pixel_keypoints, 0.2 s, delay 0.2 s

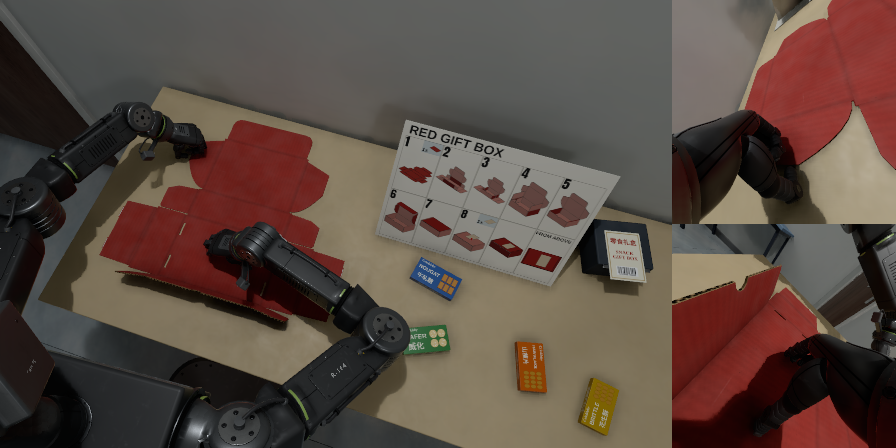R -250 82 1067, -3 37 93, -93 -35 11, 81, tips 13 -11 103, 17 89 104, 3 90 105, -10 90 102, -24 88 86. L -365 -178 1191, -5 41 91, -96 23 -16, 4, tips 13 -15 91, 16 -27 66, 5 -37 62, -8 -34 55, -18 -33 50. Base. Camera 1027, 0 -39 -92

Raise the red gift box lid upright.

R382526509413564506374542508t499503501i501500500m500501500r500500500l500500499 L350357503358398503364396502t500500499i500500500m500500500r500500500l500500500 B500500500
